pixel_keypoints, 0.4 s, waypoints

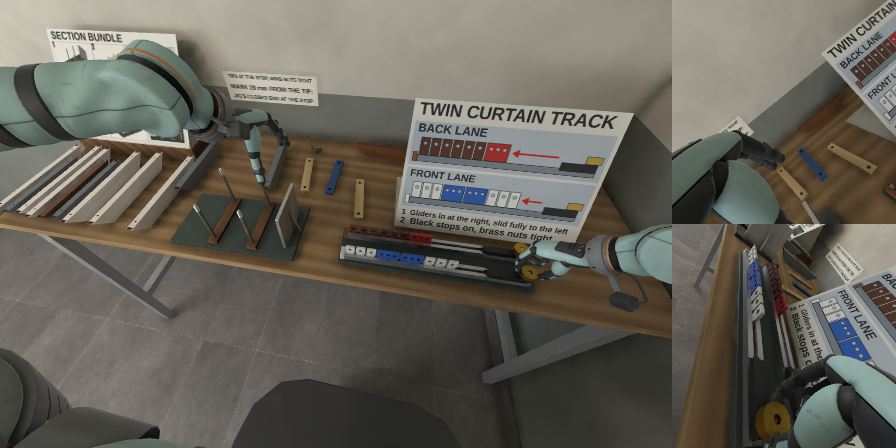R 399 99 546, 2 63 78, -63 -60 49, 12, tips 5 22 105, 20 57 106, 5 37 58. L -109 -113 463, 25 59 77, -28 81 -52, 81, tips 13 10 103, 18 -87 105, 4 -89 105. Base. Head 12 46. Camera 551, -2 -62 -78

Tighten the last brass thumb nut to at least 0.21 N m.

R731520499697576506687566494t510499500i492501500m500500499 L400302500t500500500i500498500m500499500 B500501500 E501500
